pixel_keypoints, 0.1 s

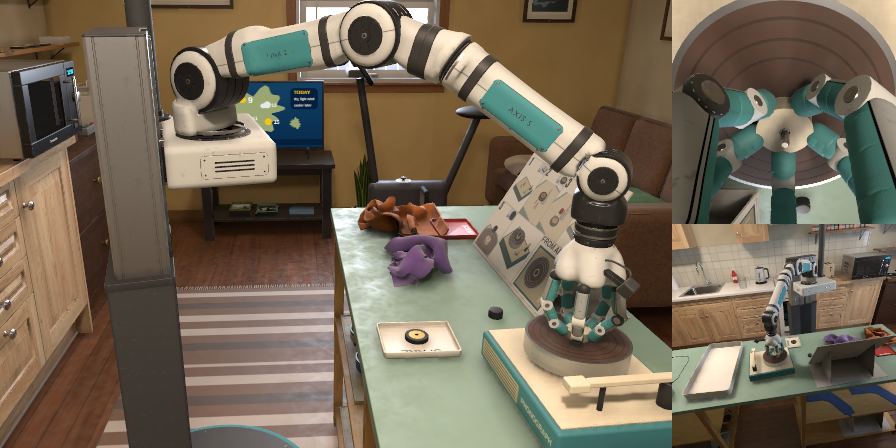R 385 166 945, -1 94 34, -69 -25 68, 30, tips 0 -22 145, 21 -8 145, 14 18 145, -14 19 145, -21 -6 145. Base. Camera 573, 1 -94 -33

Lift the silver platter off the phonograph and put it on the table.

R752549500751659505731648494t500527483i465513472m478469472r523469472l535510473 B500500500
